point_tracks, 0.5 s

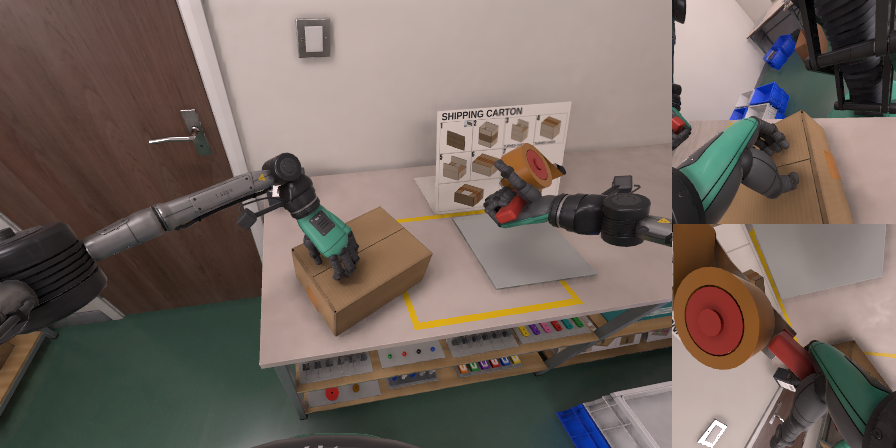R 320 -88 591, -64 -66 39, -1 52 85, 45, tips -1 -19 118, 21 41 65, 6 40 65, -10 35 62, -20 33 61. L -17 89 582, 5 64 76, -77 -47 44, 39, tips 15 -20 124, 21 -73 125, 4 -76 126, -12 -76 122, -27 -79 109. Base. Head 0 45. Camera 1431, 0 -69 -72
0: (538.3, 218.3, 0.543)
1: (493.4, 171.0, 0.563)
2: (478.9, 190.8, 0.618)
3: (-0.001, -0.019, 0.118)
4: (0.021, 0.041, 0.065)
5: (0.006, 0.040, 0.065)
6: (-0.010, 0.035, 0.062)
7: (-0.020, 0.033, 0.061)
10: (322.3, 229.9, 0.490)
11: (316.5, 258.3, 0.595)
12: (337.9, 273.5, 0.569)
13: (0.015, -0.020, 0.124)
14: (0.021, -0.073, 0.125)
15: (0.004, -0.076, 0.126)
16: (-0.012, -0.076, 0.122)
17: (-0.027, -0.079, 0.109)
base: (0.000, 0.000, 0.000)
head: (0.000, 0.786)

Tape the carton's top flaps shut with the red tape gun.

0: (534.2, 198.2, 0.548)
1: (505.4, 142.8, 0.567)
2: (484.8, 165.1, 0.624)
3: (-0.001, -0.019, 0.117)
4: (0.022, 0.043, 0.061)
5: (0.006, 0.042, 0.059)
6: (-0.011, 0.037, 0.056)
7: (-0.019, 0.034, 0.058)
10: (322.3, 232.4, 0.494)
11: (315.6, 259.7, 0.600)
12: (338.0, 275.8, 0.572)
13: (0.015, -0.019, 0.124)
14: (0.021, -0.075, 0.126)
16: (-0.012, -0.077, 0.121)
